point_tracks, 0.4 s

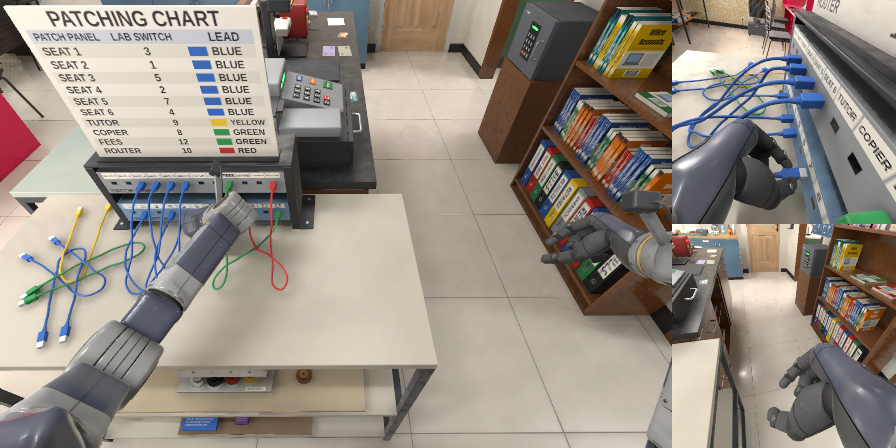R 371 43 554, -45 37 81, 53 -62 58, 15, tips 15 25 124, 15 68 125, 6 43 74, -10 40 66, -22 39 59. L -325 -15 828, -6 0 100, 98 -18 6, 2, tips 14 -34 124, 17 -58 126, 7 -45 62, -10 -43 55, -22 -42 51. Base. Head 0 47. Camera 1494, 0 -68 -73
0: (635.4, 222.3, 0.457)
1: (549.5, 255.1, 0.544)
2: (552.5, 241.5, 0.564)
3: (0.015, 0.025, 0.124)
4: (0.015, 0.068, 0.125)
5: (0.006, 0.043, 0.074)
6: (-0.010, 0.040, 0.066)
7: (-0.022, 0.039, 0.059)
10: (190.2, 216.5, 0.708)
11: (212.5, 216.5, 0.829)
12: (203.9, 218.0, 0.827)
13: (0.014, -0.034, 0.124)
14: (0.017, -0.058, 0.126)
15: (0.007, -0.045, 0.062)
16: (-0.010, -0.043, 0.055)
17: (-0.022, -0.042, 0.051)
base: (0.000, 0.000, 0.000)
head: (-0.001, 0.820)

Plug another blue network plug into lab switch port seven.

0: (635.2, 222.2, 0.457)
1: (549.4, 255.0, 0.544)
2: (552.4, 241.4, 0.564)
3: (0.016, 0.025, 0.124)
4: (0.015, 0.067, 0.125)
7: (-0.021, 0.039, 0.059)
10: (190.9, 215.0, 0.712)
11: (213.0, 215.2, 0.832)
12: (205.3, 216.6, 0.831)
13: (0.017, -0.053, 0.118)
14: (0.019, -0.039, 0.119)
16: (-0.010, -0.043, 0.056)
head: (-0.004, 0.819)
